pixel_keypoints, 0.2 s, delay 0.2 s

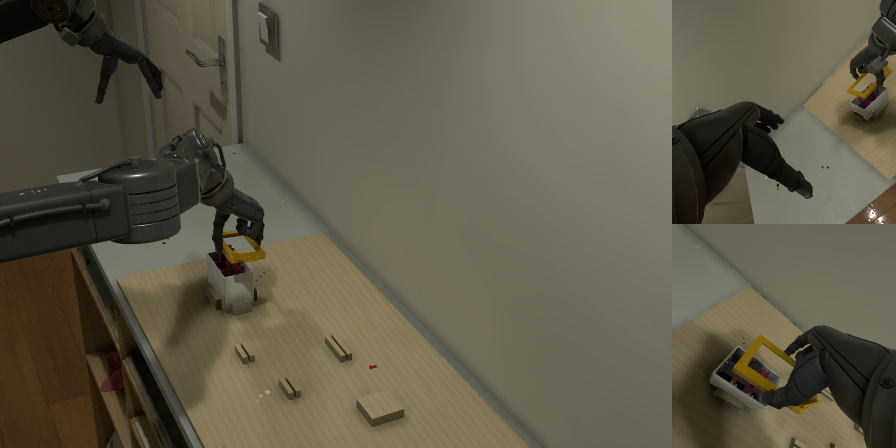R -162 32 1574, -11 87 48, 90 -12 42, 36, tips 13 6 105, 12 72 105, 5 38 53, -8 35 47, -18 35 43. L -358 -222 1630, -1 88 47, -95 14 -28, 81, tips 13 10 103, 18 -89 104, 3 -90 105, -11 -90 102, -24 -88 86. Base. Camera 1767, 1 -88 -48

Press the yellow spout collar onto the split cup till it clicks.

R399444518384540520406535515t501518498i501482498m500500501r500500500l500500500 L287206500 B500500500
